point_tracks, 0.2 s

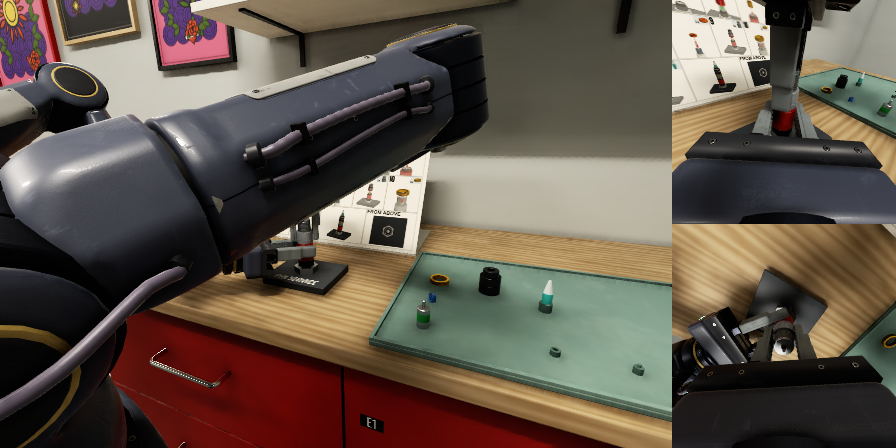R -59 17 636, 3 96 28, 99 -7 13, 29. L -57 46 645, 92 -5 39, 39 25 -88, 29. Base. Camera 288, -3 -96 -29
0: (299.9, 167.8, 0.603)
1: (290.2, 233.3, 0.633)
2: (316.6, 231.4, 0.640)
10: (239.9, 252.3, 0.598)
11: (309.1, 251.4, 0.624)
12: (301.1, 243.3, 0.667)
base: (0.000, 0.000, 0.000)

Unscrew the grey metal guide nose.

0: (299.6, 167.1, 0.602)
1: (297.7, 232.0, 0.635)
2: (308.5, 231.3, 0.638)
10: (240.0, 252.8, 0.598)
11: (306.8, 249.5, 0.637)
12: (303.5, 246.1, 0.654)
